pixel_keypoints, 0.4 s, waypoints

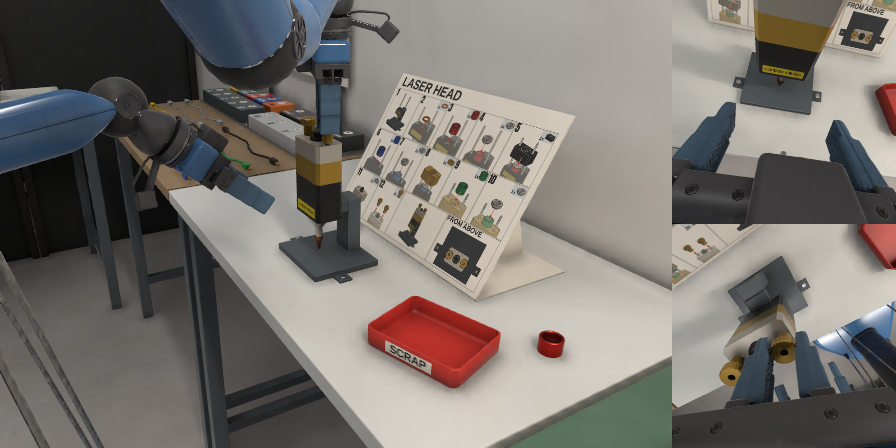R -12 -151 861, 0 91 40, 17 40 -90, 25. L -130 -50 865, 66 44 61, 49 36 -79, 94. Base. Camera 453, 0 -91 -40

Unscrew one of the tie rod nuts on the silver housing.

R490223499474344491507351509 L348388499 B500500500
